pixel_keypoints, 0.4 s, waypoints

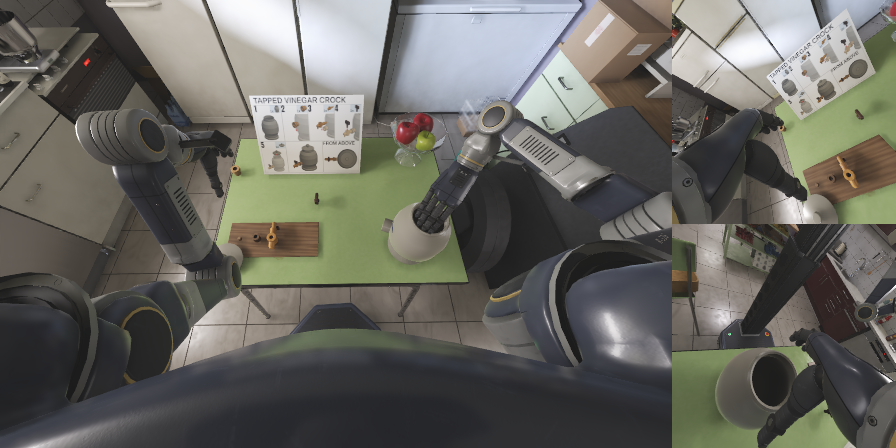R 287 -36 614, 0 44 90, -62 71 -34, 96, tips 15 -31 113, 22 123 113, 5 123 114, -12 120 113, -28 117 92. L -266 -124 530, 0 44 90, 6 90 -44, 96, tips 15 12 123, 21 -106 124, 4 -106 125, -13 -107 122, -28 -104 102. Base. Camera 792, 0 -44 -90

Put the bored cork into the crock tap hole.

R656412445641442448611474462t500501500i500500499m500501500r500503498l499503497 L359359502 B500500500
